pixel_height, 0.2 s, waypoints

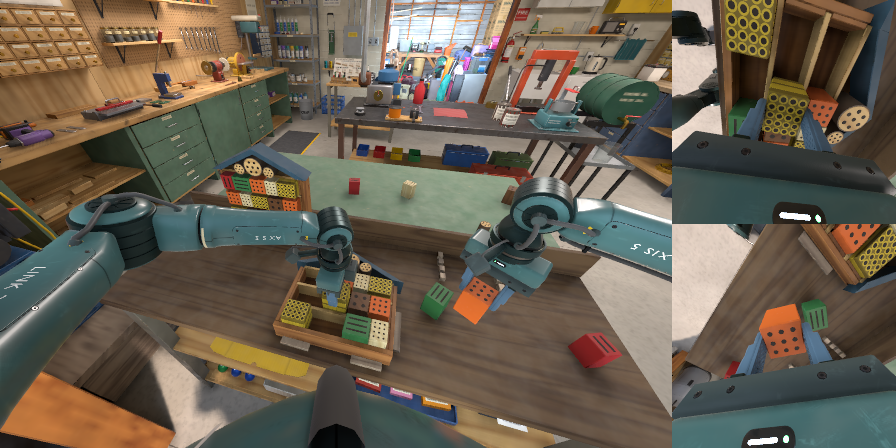R 277 393 262, 0 100 1, -65 0 76, 48. L 0 479 326, 2 100 7, 26 -7 96, 47. Base. Head 0 40. Camera 584, 0 64 77, 100 0 0

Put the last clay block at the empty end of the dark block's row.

R479292192500500500490 L336291099499500500491 B500500500
